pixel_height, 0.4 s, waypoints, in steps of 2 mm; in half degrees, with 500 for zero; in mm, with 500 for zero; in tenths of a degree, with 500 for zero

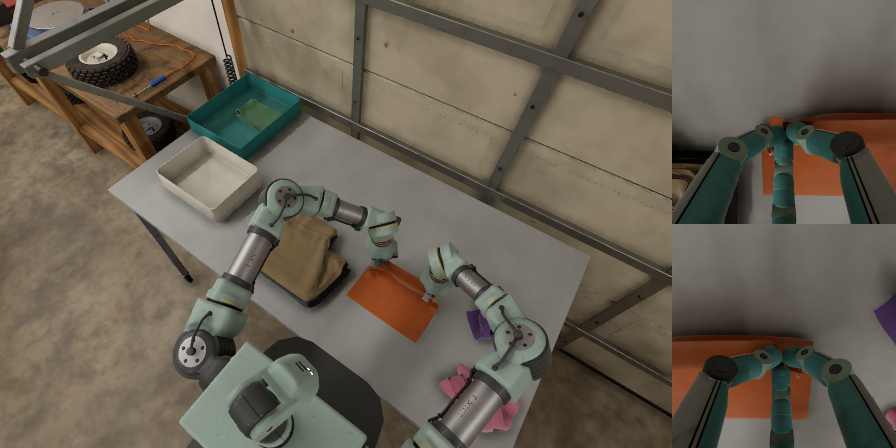R 287 1066 474, 8 99 10, 41 6 -91, 3, tips 0 -11 147, 6 3 147, -10 2 146. L 138 1066 586, 9 99 11, 99 -7 -11, 0, tips 0 11 147, 4 -4 147, -6 -4 146. Base. Camera 1959, 0 83 56, 100 0 0

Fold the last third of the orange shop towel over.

R427297443505500497497t500508496i487493492m510498495 L375264445504500497499t500491495i490508493m508505495
